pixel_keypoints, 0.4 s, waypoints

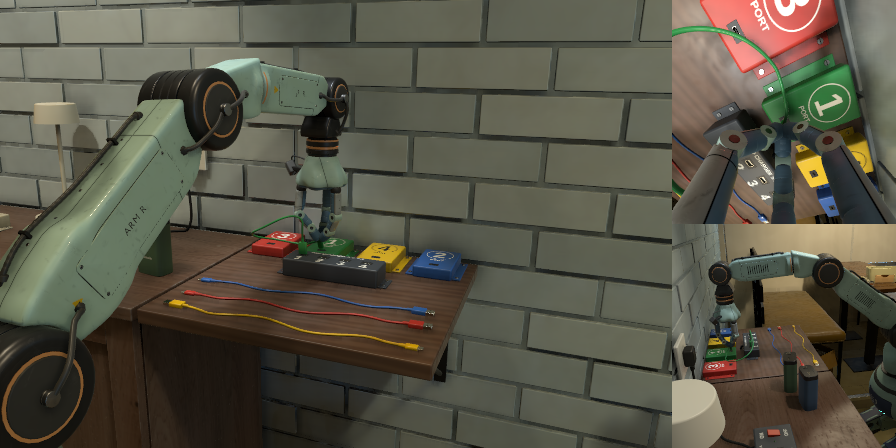R -28 18 1099, -2 97 24, 97 -4 23, 0, tips 0 -8 146, 6 2 146, -7 3 146. Base. Camera 1159, 1 -97 -26

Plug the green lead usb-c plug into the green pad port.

R486421501479515500492514502t500505498i493497496m508497496
